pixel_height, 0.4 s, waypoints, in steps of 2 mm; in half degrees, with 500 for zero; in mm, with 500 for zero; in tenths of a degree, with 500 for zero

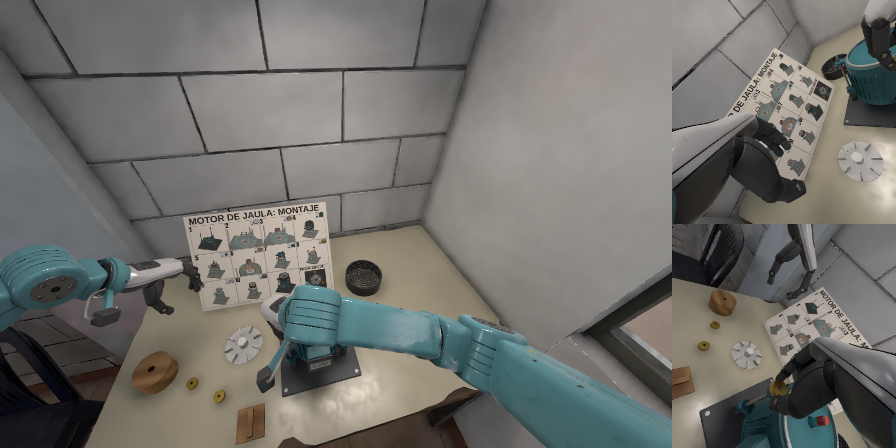R -112 478 220, 0 100 0, -69 0 73, 10, tips 11 29 125, 19 63 126, 7 44 70. L -346 445 286, 0 100 0, -39 0 -92, 48, tips 15 -16 125, 24 -78 125, 6 -79 126. Base. Camera 1432, 0 63 78, 100 0 0

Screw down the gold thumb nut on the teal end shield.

R282333477500500500506t505496499i497505499m500500499 L181296494500500500501t500500500i500500500m500500500 B500500500
